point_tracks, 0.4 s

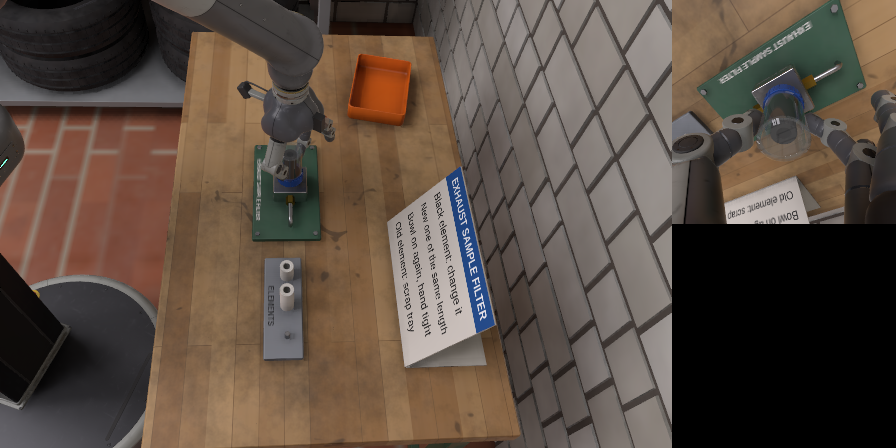R -86 -123 1091, -6 54 84, 49 -72 50, 38, tips 0 -32 175, 30 97 176, 0 29 178, -30 97 176. Camera 1824, 7 -54 -84
0: (289.8, 114.8, 0.991)
1: (281.8, 168.8, 1.077)
2: (298.1, 148.7, 1.106)
3: (0.000, -0.032, 0.175)
4: (0.030, 0.097, 0.176)
5: (0.000, 0.029, 0.178)
6: (-0.030, 0.097, 0.176)

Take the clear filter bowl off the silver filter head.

0: (288.9, 113.4, 0.991)
1: (292.1, 165.9, 1.081)
2: (285.5, 148.7, 1.103)
3: (0.000, -0.006, 0.166)
5: (0.000, -0.013, 0.158)
